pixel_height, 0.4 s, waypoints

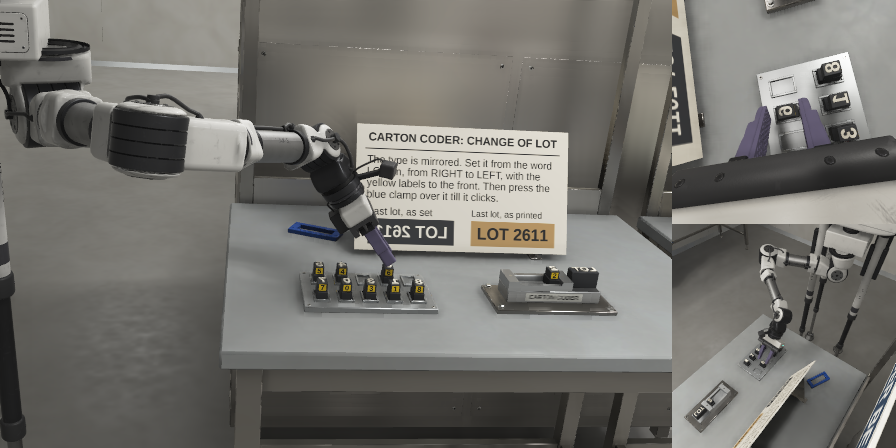R 120 507 1251, 59 81 5, 9 0 -100, 34. Base. Camera 571, 2 34 94, 100 -7 0

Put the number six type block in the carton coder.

R384263044
